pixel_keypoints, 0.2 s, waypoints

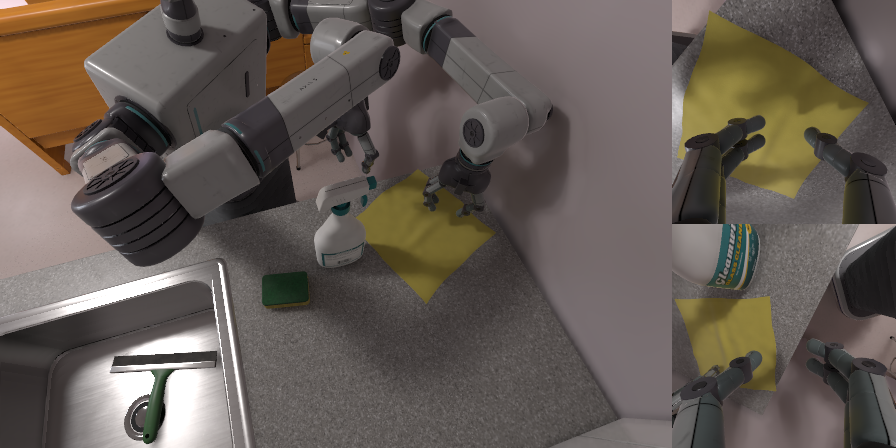R 40 -137 706, 14 60 79, -66 -54 53, 48, tips 0 -33 146, 12 32 146, -12 32 146. L 245 -37 726, -1 50 87, 91 37 -21, 42, tips 0 31 145, 12 -28 146, -12 -28 146. Camera 1602, -1 -47 -88

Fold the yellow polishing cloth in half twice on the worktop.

R543348465553428483531405473t500500500i500499500m500499500 L627415501622477499595455507t500502501i500496501m500497501
